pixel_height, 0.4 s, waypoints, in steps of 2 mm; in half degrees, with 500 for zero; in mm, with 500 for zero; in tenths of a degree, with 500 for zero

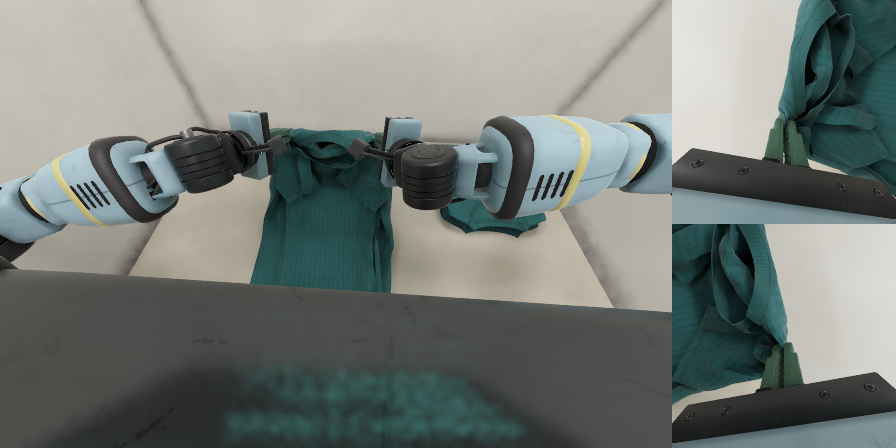R 96 310 408, -15 39 91, 3 -91 40, 3. L -113 310 422, 40 38 83, -3 91 -41, 4. Base. Camera 1374, 0 85 53, 100 0 0

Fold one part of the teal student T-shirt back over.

R380145532499500500497 L281140532499500500496 B519500500
